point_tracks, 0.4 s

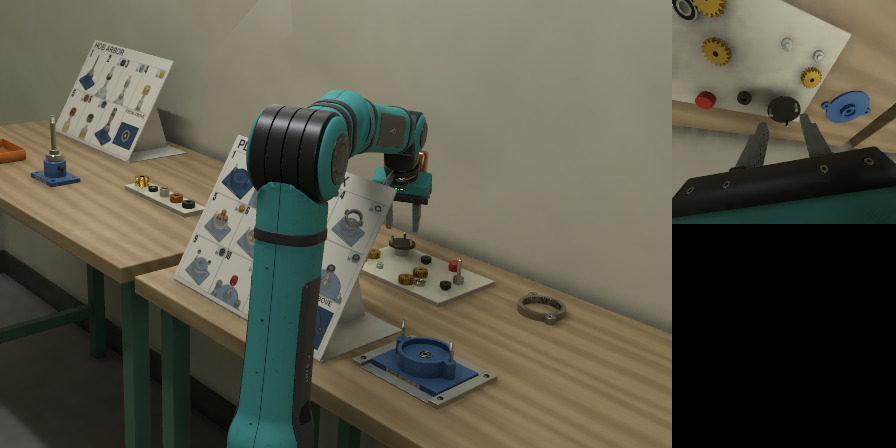R 136 -1 1869, 6 77 63, -96 -13 24, 44. Base. Camera 696, 5 -94 -33
0: (401.0, 175.0, 1.793)
1: (417.0, 224.4, 1.861)
2: (386.4, 220.4, 1.877)
base: (0.000, 0.000, 0.000)

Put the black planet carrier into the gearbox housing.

0: (400.5, 176.1, 1.794)
1: (416.5, 225.4, 1.862)
2: (385.9, 221.3, 1.878)
